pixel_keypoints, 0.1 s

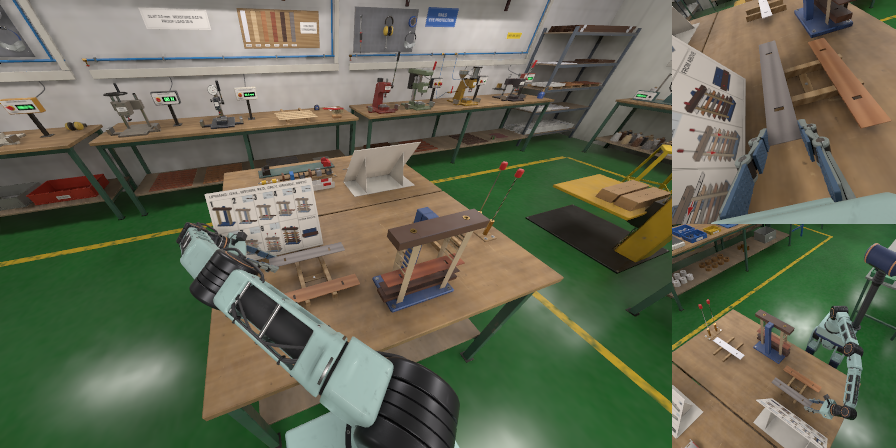R -247 147 858, 68 40 62, 33 59 -74, 48. Base. Head -20 39. Camera 717, 0 -78 -63

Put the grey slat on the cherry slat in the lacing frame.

R406542495434548490436565500 B500500500
